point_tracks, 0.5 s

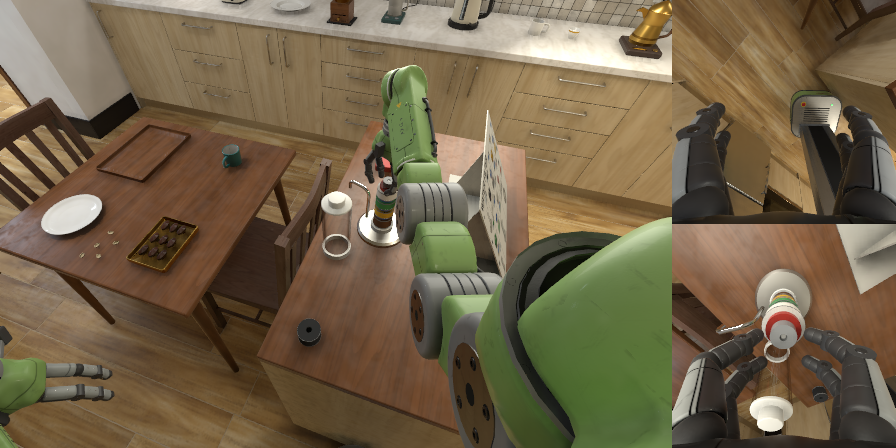R 127 -109 866, -5 67 74, 62 60 -50, 44, tips 19 -30 146, 18 30 146, -18 29 147, -18 -29 146. L -452 295 532, 0 64 77, 88 -36 30, 126, tips 18 74 147, 18 -74 147, -18 -74 147, -18 74 147. Base. Head -28 50. Camera 799, 0 -64 -77
0: (391.8, 142.2, 0.777)
1: (375.2, 174.9, 0.882)
2: (392.2, 188.1, 0.850)
3: (0.019, -0.030, 0.146)
4: (0.018, 0.030, 0.146)
5: (-0.018, 0.029, 0.147)
6: (-0.018, -0.029, 0.146)
10: (-5.4, 386.9, 0.440)
11: (103.2, 383.7, 0.554)
12: (-0.9, 431.7, 0.510)
13: (0.018, 0.074, 0.147)
14: (0.018, -0.074, 0.147)
15: (-0.018, -0.074, 0.147)
16: (-0.018, 0.074, 0.147)
base: (0.000, 0.000, 0.000)
head: (-0.489, 0.871)

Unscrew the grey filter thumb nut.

0: (391.0, 140.0, 0.783)
1: (386.2, 169.7, 0.896)
2: (377.8, 184.5, 0.859)
3: (0.019, -0.030, 0.147)
10: (-5.7, 387.2, 0.440)
11: (103.1, 383.8, 0.554)
12: (-1.0, 432.0, 0.509)
head: (-0.487, 0.871)
